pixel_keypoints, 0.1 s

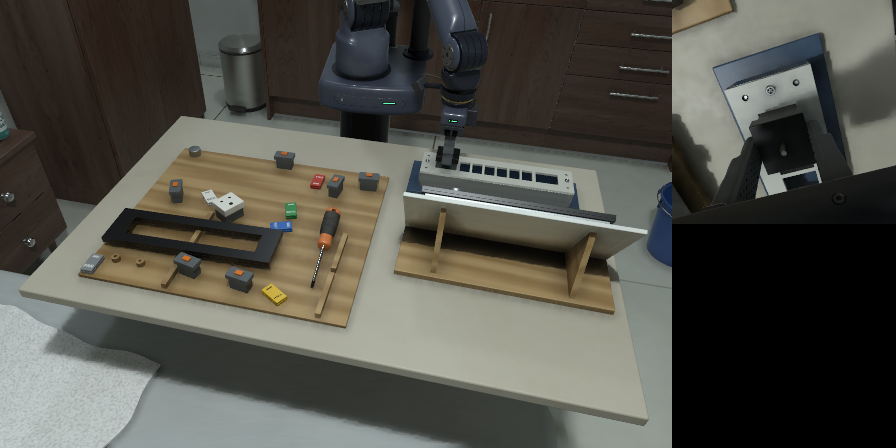R 241 -153 1167, -1 77 64, 25 -62 75, 43. Base. Camera 715, 0 -76 -64

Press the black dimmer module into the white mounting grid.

R619320502609405506611386499 B500500500
